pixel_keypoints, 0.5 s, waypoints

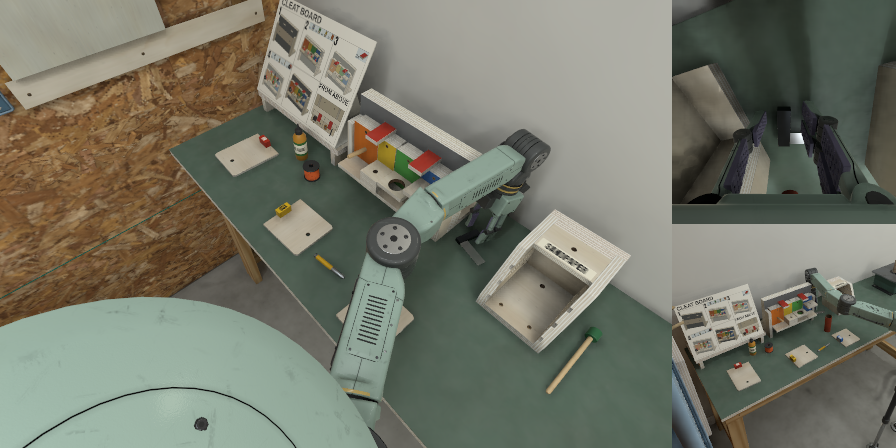R 364 11 937, -10 66 75, 41 71 -57, 45. Base. Camera 784, -3 -61 -79

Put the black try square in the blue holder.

R659458506635502495642514517 B500500500
